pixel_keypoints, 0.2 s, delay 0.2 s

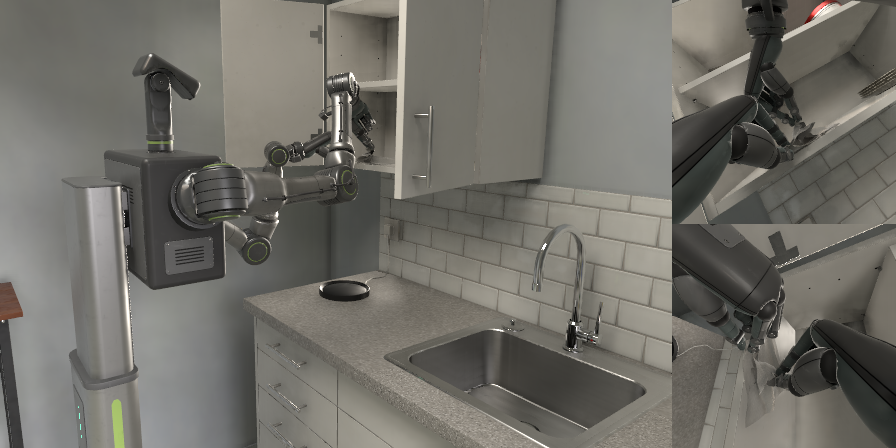R 108 -264 1780, 56 78 28, -14 -25 96, 0, tips 13 46 149, 20 59 149, 8 53 75, -12 51 66, -26 49 60. L 46 -221 1795, 81 47 35, -50 86 1, 0, tips 17 -48 149, 19 -65 150, 8 -52 88, -12 -48 78, -26 -47 71. Camera 1530, 0 -98 -20

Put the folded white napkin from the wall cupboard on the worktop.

R512336500t506518494i503484493m500500500r500500500l501500500 L480370496508402496511394496t504467485i507533485m500500493r500500494l502499495
